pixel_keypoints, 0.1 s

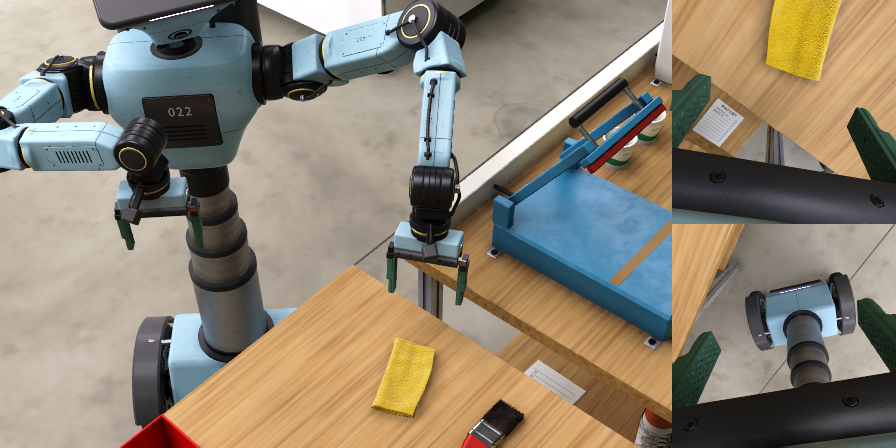R -298 27 1666, 6 73 68, -100 6 3, 110. L 158 118 1690, 0 86 51, -95 -16 26, 110. Camera 2243, -6 -73 -68

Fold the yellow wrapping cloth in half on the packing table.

R316444500 L592511500553587501624607501
